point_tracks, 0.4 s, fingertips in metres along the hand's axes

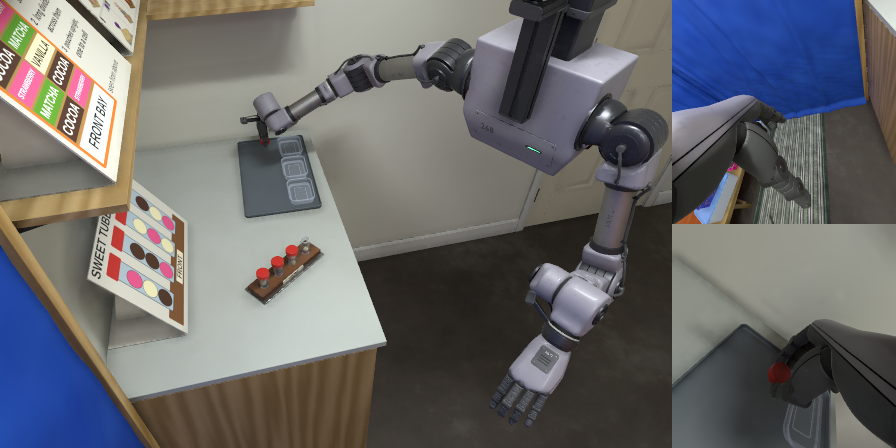R -260 -306 1730, 0 72 70, -24 -68 70, 26, tips 15 26 124, 22 67 125, 5 67 125, -12 42 56, -28 40 51. L 354 324 939, 0 72 70, 72 -48 50, 96, tips 15 12 123, 26 -105 124, 5 -106 125, -16 -106 122, -40 -102 103. Base. Camera 1040, 0 -72 -70
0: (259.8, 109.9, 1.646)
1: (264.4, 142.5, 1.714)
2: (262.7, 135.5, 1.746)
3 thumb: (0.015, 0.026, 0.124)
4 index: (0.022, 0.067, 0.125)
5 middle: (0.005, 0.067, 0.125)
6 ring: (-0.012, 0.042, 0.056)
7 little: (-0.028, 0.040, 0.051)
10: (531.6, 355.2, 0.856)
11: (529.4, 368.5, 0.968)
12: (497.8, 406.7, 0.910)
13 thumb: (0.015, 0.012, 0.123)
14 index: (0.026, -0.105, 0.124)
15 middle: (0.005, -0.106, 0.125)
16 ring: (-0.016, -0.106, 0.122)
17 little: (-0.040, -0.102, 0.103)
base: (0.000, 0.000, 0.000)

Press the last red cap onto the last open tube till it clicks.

0: (261.8, 119.7, 1.571)
1: (266.3, 152.2, 1.644)
2: (265.1, 147.1, 1.665)
3 thumb: (0.018, 0.050, 0.116)
4 index: (0.021, 0.052, 0.122)
5 middle: (0.005, 0.057, 0.121)
7 little: (-0.027, 0.039, 0.052)
10: (531.7, 355.2, 0.856)
11: (529.5, 368.6, 0.968)
12: (498.0, 406.8, 0.910)
